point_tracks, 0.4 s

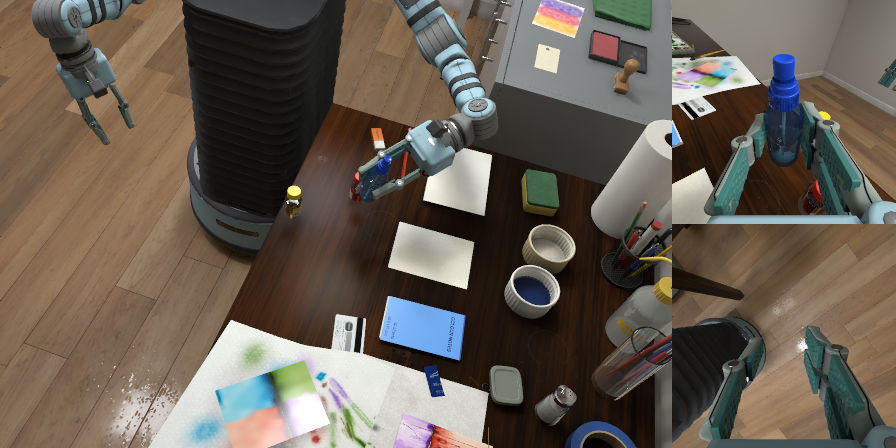R -431 -191 1202, 14 66 74, -82 50 -28, 44. L 70 -77 1118, -85 51 -13, -52 -80 30, 33. Camera 1712, 11 -60 -79
0: (85.4, 72.7, 1.113)
1: (128.0, 117.0, 1.211)
2: (97.4, 132.0, 1.192)
10: (429.2, 147.4, 1.133)
11: (365.9, 168.8, 1.126)
12: (381.8, 191.7, 1.110)

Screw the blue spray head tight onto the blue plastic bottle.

0: (85.5, 72.5, 1.113)
1: (128.0, 116.8, 1.211)
2: (97.4, 131.8, 1.192)
10: (474.3, 152.9, 1.155)
11: (432.2, 196.9, 1.128)
12: (441.1, 203.5, 1.124)
